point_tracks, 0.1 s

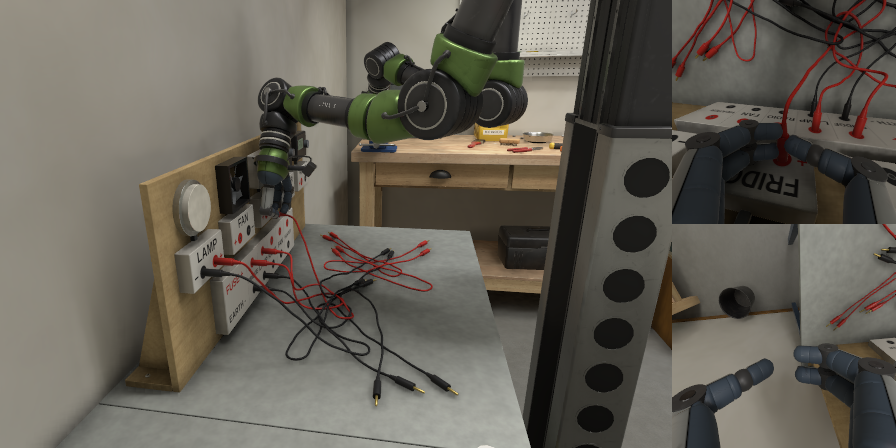R 95 -252 1331, -18 92 36, -19 32 -93, 19, tips 0 -19 129, 12 18 131, -12 18 131. L -124 -14 940, -1 87 49, -23 47 -85, 3, tips 0 9 127, 12 -10 130, -12 -11 131. Base. Camera 1252, -2 -95 -33
0: (375.6, 97.4, 1.289)
1: (367.6, 137.4, 1.349)
2: (366.1, 139.4, 1.313)
3: (0.000, -0.019, 0.129)
4: (0.012, 0.018, 0.131)
5: (-0.012, 0.018, 0.131)
10: (272.4, 162.6, 0.881)
11: (274.0, 218.7, 0.930)
12: (277.7, 213.8, 0.950)
13: (0.000, 0.009, 0.127)
14: (0.012, -0.010, 0.130)
15: (-0.012, -0.011, 0.131)
base: (0.000, 0.000, 0.000)

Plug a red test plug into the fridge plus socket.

0: (374.8, 99.3, 1.276)
1: (367.6, 139.6, 1.338)
2: (365.3, 141.7, 1.302)
10: (270.7, 161.6, 0.882)
11: (272.1, 217.3, 0.932)
12: (275.3, 212.9, 0.949)
13: (0.000, 0.001, 0.122)
14: (0.012, -0.003, 0.127)
15: (-0.012, -0.003, 0.127)
